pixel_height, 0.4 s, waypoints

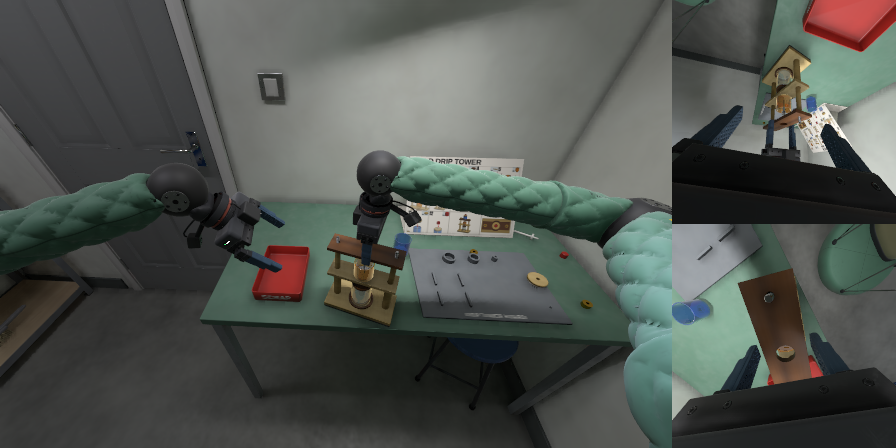R 86 453 449, 1 100 0, -35 0 -94, 70. L -127 386 400, 64 75 17, -9 -15 99, 109. Base. Camera 690, 0 64 77, 100 0 0

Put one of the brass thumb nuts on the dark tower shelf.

R370247241500499501505 L276242304500500500500 B500501500
